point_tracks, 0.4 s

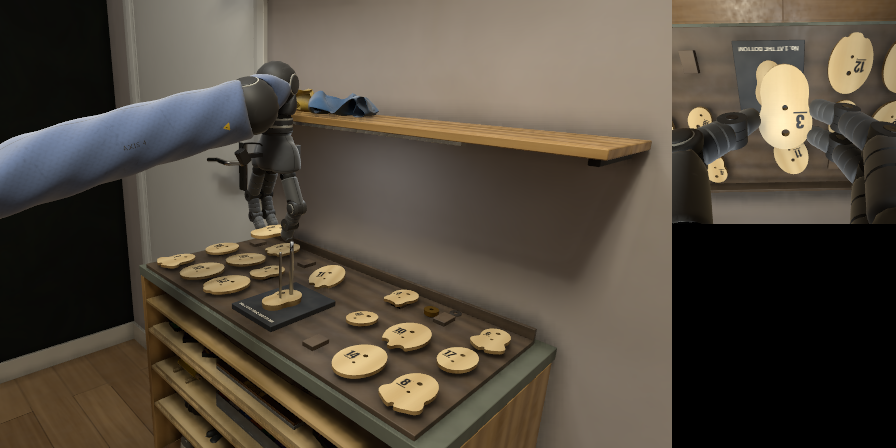R -114 3 922, -4 95 30, -65 -25 72, 46, tips 0 -34 176, 15 34 178, -15 35 178. Base. Camera 441, 4 -96 -28
0: (275.6, 163.0, 0.886)
1: (285.6, 229.1, 0.898)
2: (266.3, 220.4, 0.946)
3: (0.000, -0.034, 0.176)
4: (0.015, 0.034, 0.178)
5: (-0.015, 0.035, 0.178)
base: (0.000, 0.000, 0.000)

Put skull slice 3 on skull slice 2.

0: (286.5, 169.5, 0.877)
1: (294.1, 235.2, 0.893)
2: (278.7, 228.3, 0.930)
3: (0.000, -0.021, 0.173)
4: (0.015, 0.024, 0.176)
5: (-0.015, 0.023, 0.176)
